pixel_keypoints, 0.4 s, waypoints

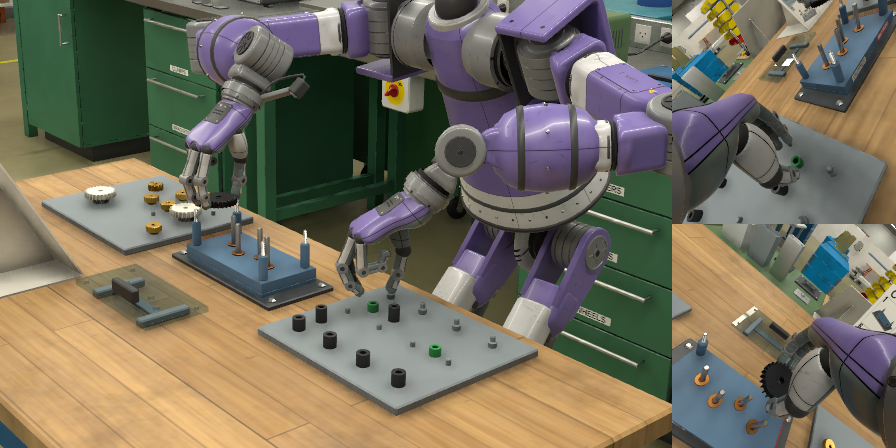R -175 -44 1673, -2 94 34, -70 23 -68, 49, tips 15 13 124, 24 77 125, 6 77 125, -10 44 55. L 53 82 1547, -3 94 34, 99 -2 16, 31, tips 15 -24 125, 24 -70 126, 6 -70 125, -10 -40 66. Base. Camera 662, 1 -94 -34

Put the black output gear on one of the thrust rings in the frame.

R416372473432486469402496477t501515498i499493499m500493499r500500500 L541465500557586500518588500t500500500i500500500m500499500r500500500 B500500500
